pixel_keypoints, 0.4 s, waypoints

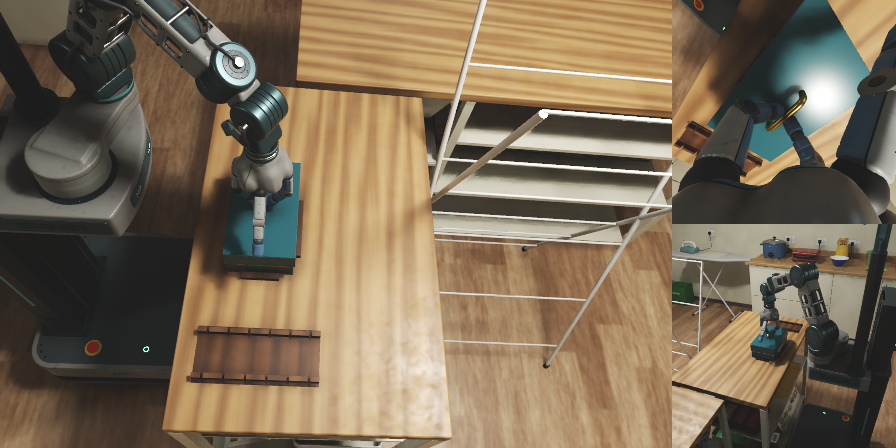R -145 -49 1039, -9 49 87, 100 6 7, 5, tips 0 -13 157, 129 0 133, 0 11 158, -126 0 136. Base. Camera 1011, 10 -49 -87

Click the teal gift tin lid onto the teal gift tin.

R427407495422459495432461495t500508496i499500500m500488493r500500500 B500500500
